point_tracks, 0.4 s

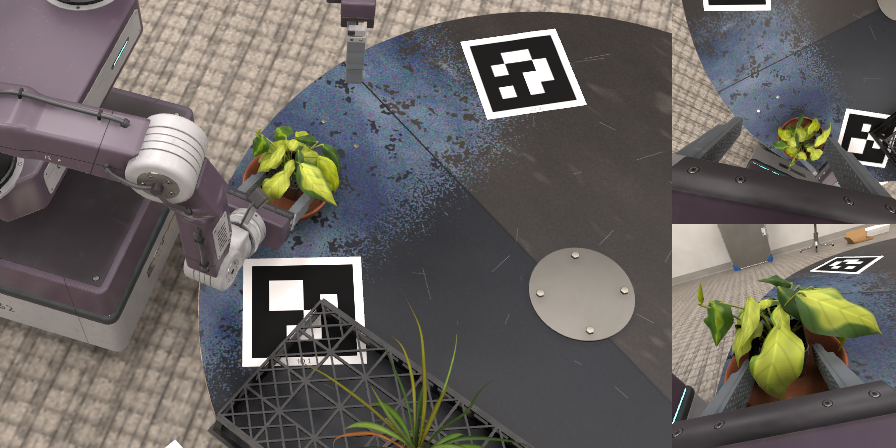R -82 -64 1777, 38 -47 80, 90 37 -21, 76. L 29 -269 1605, -3 54 84, -4 84 -54, 110. Camera 1718, 2 -53 -85
0: (253.7, 217.9, 1.681)
1: (259.8, 174.0, 1.787)
2: (311.3, 195.0, 1.767)
10: (357.9, -14.2, 1.504)
11: (353.1, 77.0, 1.570)
12: (355.7, 11.7, 1.640)

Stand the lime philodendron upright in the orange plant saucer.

0: (249.6, 221.8, 1.669)
1: (255.9, 177.5, 1.775)
2: (307.7, 198.7, 1.755)
10: (357.8, -14.2, 1.504)
11: (353.0, 77.0, 1.570)
12: (355.6, 11.6, 1.640)
